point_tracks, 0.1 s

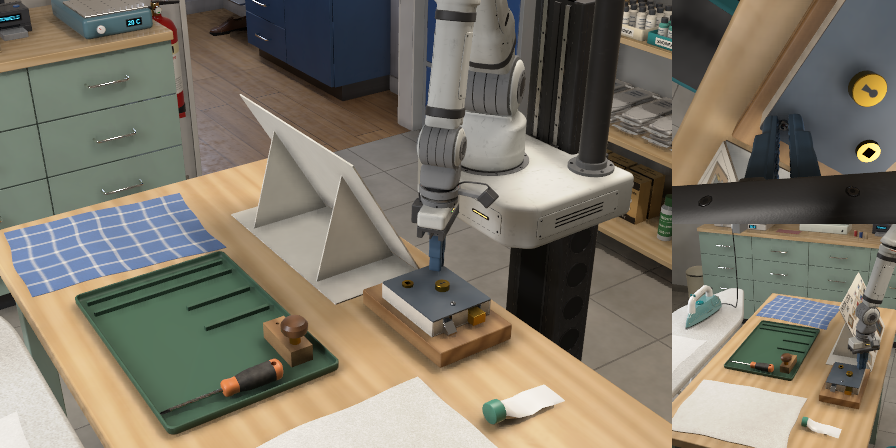R 179 67 1669, 1 88 47, -35 44 -83, 7. Base. Camera 933, -2 -88 -47
0: (438.3, 199.9, 1.613)
1: (437.8, 256.9, 1.680)
2: (433.8, 264.3, 1.658)
base: (0.000, 0.000, 0.000)

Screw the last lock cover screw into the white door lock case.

0: (438.5, 200.1, 1.613)
1: (439.8, 258.7, 1.675)
2: (432.6, 263.0, 1.662)
